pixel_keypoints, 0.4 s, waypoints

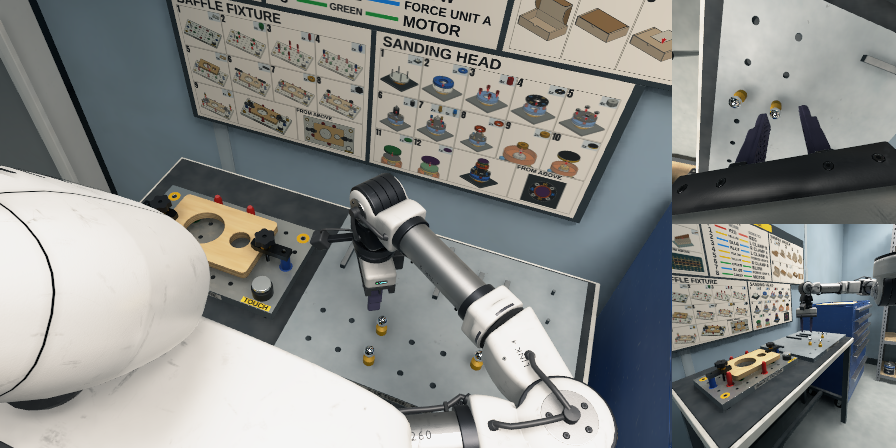R 60 117 929, 0 67 74, -14 -74 66, 36. Base. Camera 887, 0 -67 -74

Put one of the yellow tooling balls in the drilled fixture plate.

R549556503552641504539601502 B500500500
